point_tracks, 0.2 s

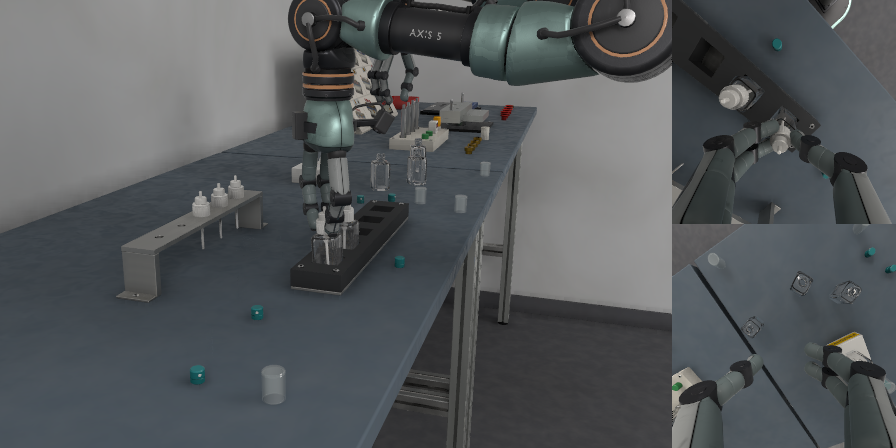R 118 -260 1431, 0 96 28, -70 20 -69, 45, tips 0 -32 145, 12 30 146, -12 30 147. L -10 -5 860, 0 96 28, 34 27 -90, 12, tips 0 14 145, 12 -13 146, -12 -17 147. Base. Camera 1164, 0 -96 -28
0: (395.1, 32.6, 1.397)
1: (403.6, 92.8, 1.453)
2: (383.1, 95.3, 1.409)
3: (0.000, -0.032, 0.145)
4: (0.012, 0.030, 0.146)
5: (-0.012, 0.030, 0.147)
10: (327.1, 120.3, 0.825)
11: (331.3, 222.7, 0.845)
12: (322.8, 215.8, 0.874)
13: (0.000, 0.014, 0.145)
14: (0.012, -0.013, 0.146)
15: (-0.012, -0.017, 0.147)
base: (0.000, 0.000, 0.000)

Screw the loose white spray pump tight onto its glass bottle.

0: (395.0, 32.6, 1.397)
1: (403.6, 92.9, 1.453)
2: (382.9, 95.3, 1.409)
10: (326.8, 120.6, 0.826)
11: (325.0, 221.8, 0.850)
12: (327.8, 217.2, 0.869)
13: (0.000, -0.003, 0.137)
14: (0.012, -0.001, 0.141)
15: (-0.012, -0.001, 0.141)
